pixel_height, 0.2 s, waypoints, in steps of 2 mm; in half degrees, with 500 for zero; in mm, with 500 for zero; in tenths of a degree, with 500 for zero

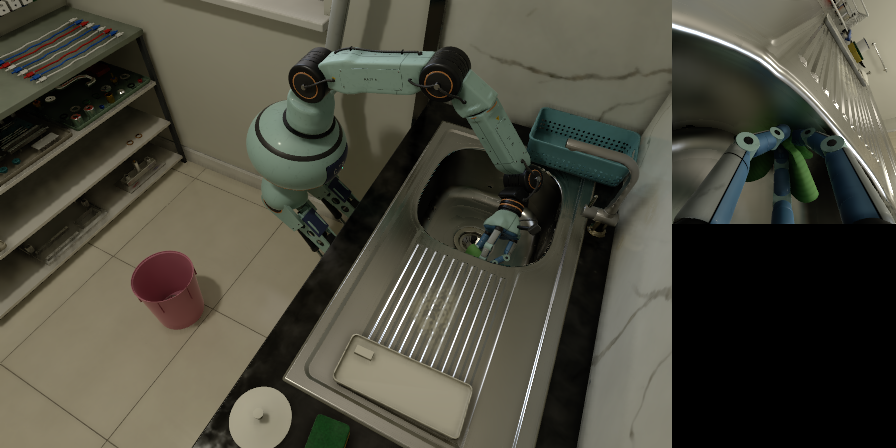R 376 928 633, -43 44 -79, -90 -28 33, 5, tips 0 0 146, 1 16 145, -15 5 140. Base. Camera 1714, -1 77 64, 100 1 0

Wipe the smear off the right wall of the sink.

R491270390499499500509t500523484i480473478m515495492 B500500500
